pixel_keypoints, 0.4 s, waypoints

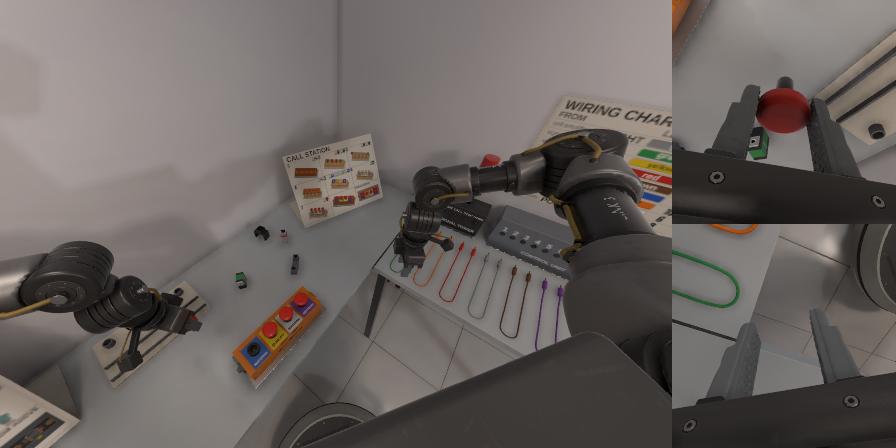R 207 130 699, 0 70 71, -5 71 -70, 40. L -365 247 563, 4 54 84, -98 -14 13, 38. Base. Camera 1459, 0 -70 -71

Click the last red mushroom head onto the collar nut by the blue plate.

R576524500 L371653457397664459402672457 B500500500
